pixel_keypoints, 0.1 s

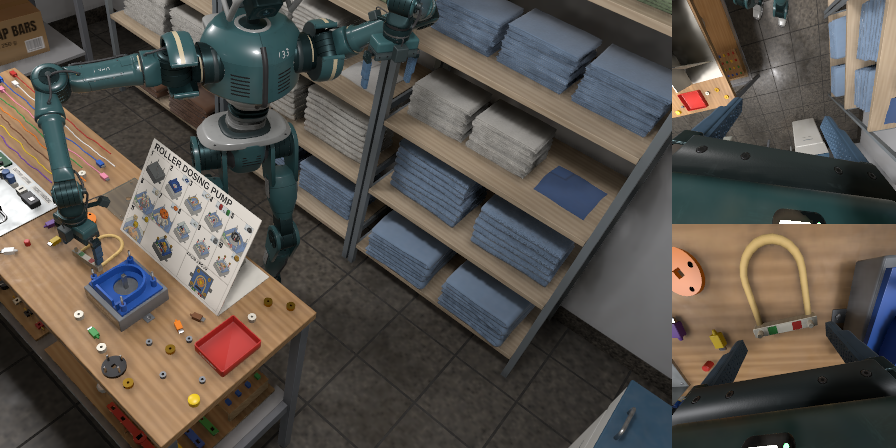R -682 68 1601, -13 68 72, 84 46 -29, 110. L 126 -361 1491, -13 68 72, 92 -20 35, 110. Base. Camera 2206, 12 -68 -72

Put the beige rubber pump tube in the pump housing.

R240493501 L558219500 B500500500
